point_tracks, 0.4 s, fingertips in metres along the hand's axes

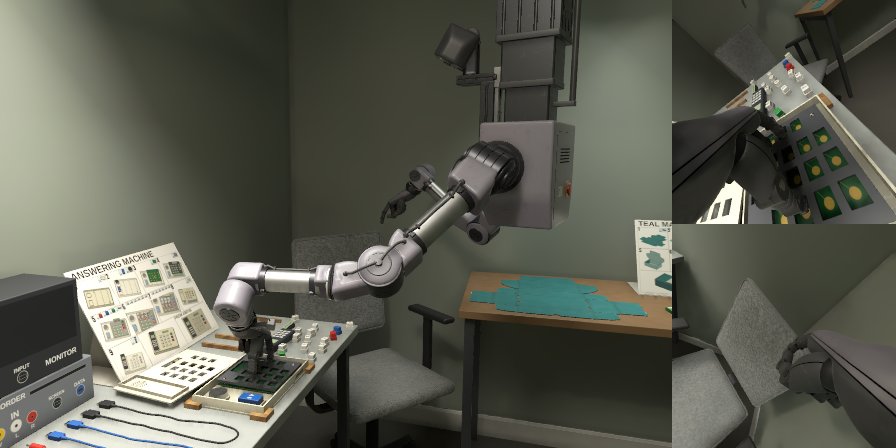R 245 -6 2037, 1 99 14, -83 -7 55, 0, tips 33 78 94, 26 110 121, 5 40 64, -11 37 59, -27 36 54. L -183 347 1223, 0 99 14, -21 14 -97, 55, tips 14 1 124, 25 -93 126, 5 -45 63, -12 -43 56, -28 -40 51. Base. Camera 543, -1 -99 -14
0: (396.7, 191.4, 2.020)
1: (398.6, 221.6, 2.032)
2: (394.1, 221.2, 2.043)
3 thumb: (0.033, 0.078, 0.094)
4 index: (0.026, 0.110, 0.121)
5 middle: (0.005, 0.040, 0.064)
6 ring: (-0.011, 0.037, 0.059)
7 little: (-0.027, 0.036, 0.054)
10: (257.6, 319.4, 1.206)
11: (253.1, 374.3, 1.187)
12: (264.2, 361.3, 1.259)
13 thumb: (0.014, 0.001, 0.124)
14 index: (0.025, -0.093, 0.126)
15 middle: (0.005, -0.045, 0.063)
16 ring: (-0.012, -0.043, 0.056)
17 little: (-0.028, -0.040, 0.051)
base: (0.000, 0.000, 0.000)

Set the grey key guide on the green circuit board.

0: (396.6, 191.4, 2.020)
1: (398.6, 221.6, 2.032)
2: (394.1, 221.2, 2.043)
4 index: (0.027, 0.110, 0.121)
10: (257.6, 319.4, 1.206)
11: (252.8, 374.6, 1.185)
12: (264.4, 360.9, 1.261)
13 thumb: (0.015, 0.005, 0.124)
14 index: (0.025, -0.097, 0.126)
17 little: (-0.027, -0.039, 0.051)
